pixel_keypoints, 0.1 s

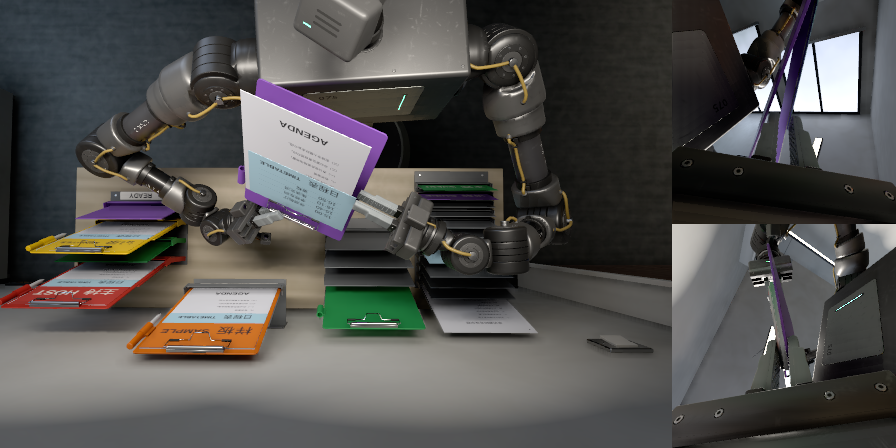R -121 -25 918, 76 -15 -63, 34 -73 60, 12. L 47 -39 777, -89 -45 -4, -37 79 -49, 14. Base. Camera 2106, -1 -4 -100

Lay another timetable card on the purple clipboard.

R407494500440486503445476495 L585510495523477495529454494 B500500500
